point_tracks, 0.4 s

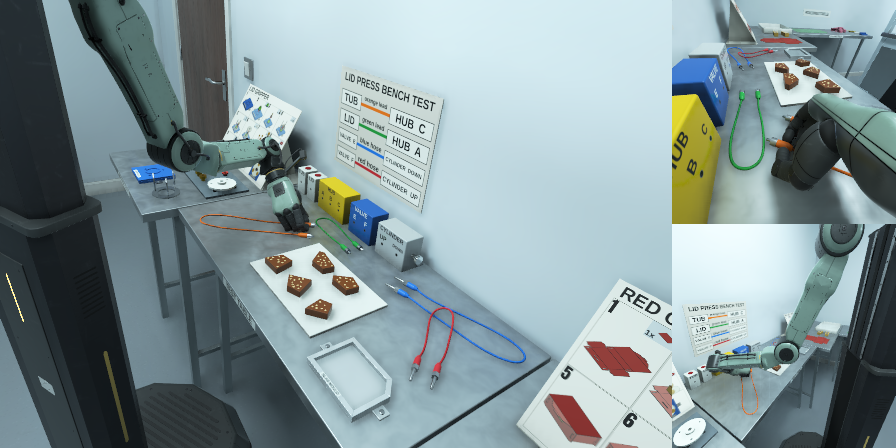R -88 11 1288, 44 77 45, 3 49 -87, 3, tips 23 40 128, 24 71 131, 8 53 90, -13 48 80. Base. Camera 641, 8 -87 -49
0: (286.1, 194.4, 1.233)
1: (305.9, 224.6, 1.298)
2: (305.7, 228.4, 1.278)
3: (0.023, 0.040, 0.128)
4: (0.024, 0.071, 0.131)
5: (0.008, 0.053, 0.090)
6: (-0.013, 0.048, 0.080)
base: (0.000, 0.000, 0.000)

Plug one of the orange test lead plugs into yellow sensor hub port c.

0: (286.1, 195.2, 1.234)
1: (305.9, 225.6, 1.297)
2: (305.7, 229.0, 1.280)
3: (0.023, 0.044, 0.127)
4: (0.025, 0.066, 0.129)
5: (0.008, 0.052, 0.087)
6: (-0.013, 0.048, 0.077)
